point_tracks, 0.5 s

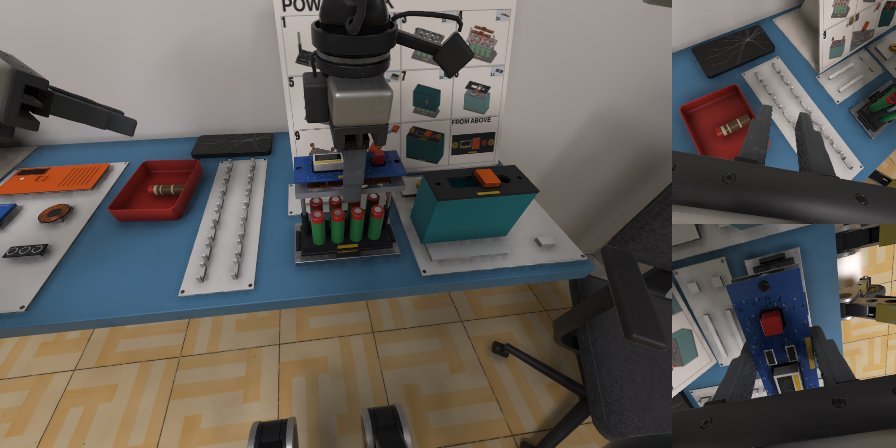R 15 -59 325, 0 67 74, 12 74 -66, 50. L -264 -125 319, 45 3 89, 78 46 -42, 25. Base. Camera 328, 0 -67 -74
0: (351.7, 65.9, 0.236)
1: (343.2, 158.1, 0.348)
2: (351.8, 193.8, 0.302)
10: (-63.6, 62.2, 0.212)
11: (123.5, 125.0, 0.310)
12: (107.1, 113.9, 0.329)
base: (0.000, 0.000, 0.000)

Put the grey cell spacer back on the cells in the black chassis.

0: (351.1, 77.6, 0.243)
1: (343.6, 166.4, 0.352)
2: (350.7, 197.1, 0.312)
10: (-63.5, 61.9, 0.212)
11: (123.7, 124.8, 0.310)
12: (107.2, 113.7, 0.328)
